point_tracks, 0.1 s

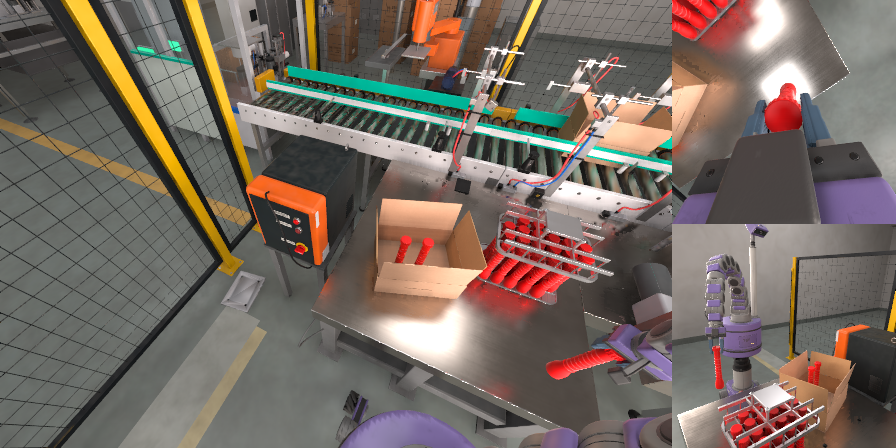R 658 306 617, 27 44 86, 63 59 -50, 41. Base. Camera 1652, 0 -65 -76
0: (649.1, 349.8, 0.515)
1: (595.7, 340.4, 0.633)
2: (625.3, 361.9, 0.602)
base: (0.000, 0.000, 0.000)

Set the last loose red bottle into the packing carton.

0: (649.8, 347.9, 0.513)
1: (598.3, 340.5, 0.628)
2: (623.4, 358.6, 0.602)
